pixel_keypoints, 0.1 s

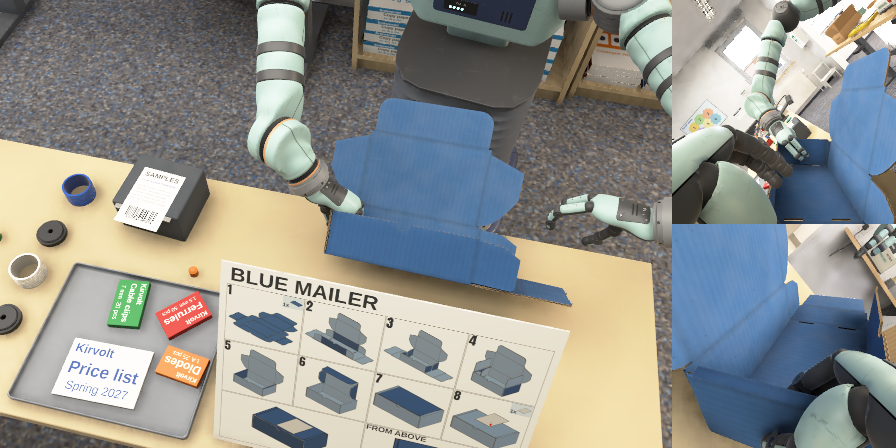R 11 9 1031, -2 62 79, 93 29 -21, 4, tips 9 28 103, 17 44 102, 5 45 99. L 336 8 898, -41 38 83, 86 47 20, 49, tips 12 -9 104, 18 -70 105, 4 -70 105. Base. Camera 1717, 2 -54 -84

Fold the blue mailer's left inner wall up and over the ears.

R500449513499512516509516516t506517494i500491496m500494497 L790481502742547502705512503t501500500i500499500m500500500 B500500500
